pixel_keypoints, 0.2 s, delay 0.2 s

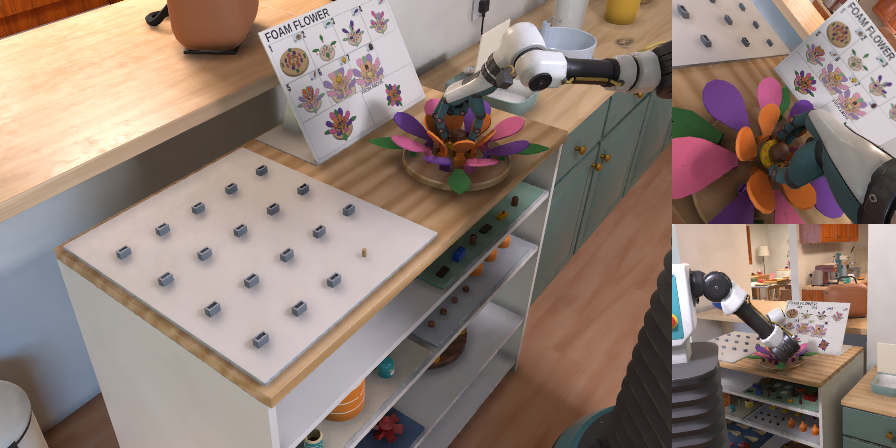R 258 -192 1431, 3 80 60, -95 -17 27, 41, tips 15 19 124, 24 74 125, 7 75 125, -10 40 66, -21 39 59. Base. Camera 774, -2 -81 -59

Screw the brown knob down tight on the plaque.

R627283500635358512608367486t500499500i500500500m500500500r500500500l500500500 B500500500
